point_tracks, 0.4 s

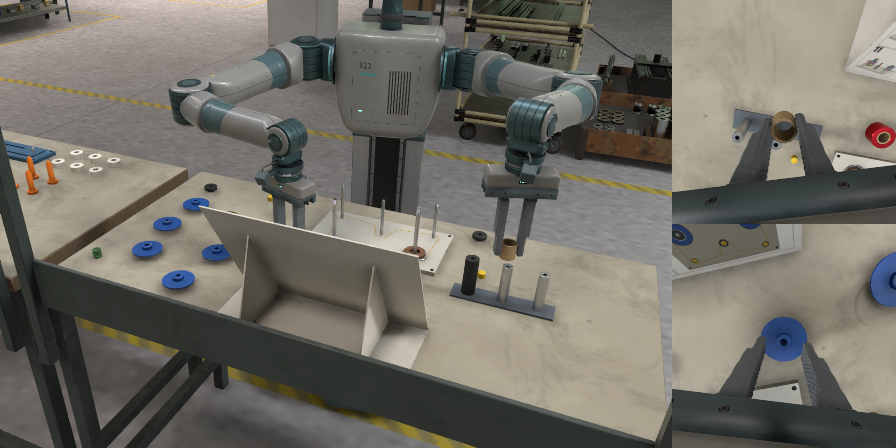R -108 41 1432, -1 87 49, -73 -34 59, 48. L 334 46 1185, -2 88 48, -100 -4 4, 31. Base. Camera 787, 2 -87 -48
0: (287.4, 194.4, 1.374)
1: (298.8, 245.5, 1.412)
2: (278.9, 235.2, 1.453)
10: (517.4, 191.2, 1.127)
11: (494.2, 246.4, 1.186)
12: (520.6, 247.5, 1.184)
base: (0.000, 0.000, 0.000)

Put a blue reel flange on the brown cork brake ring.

0: (287.9, 195.2, 1.374)
1: (298.7, 246.5, 1.412)
2: (278.8, 235.9, 1.452)
10: (517.6, 191.2, 1.127)
11: (496.1, 246.5, 1.186)
12: (519.1, 247.4, 1.184)
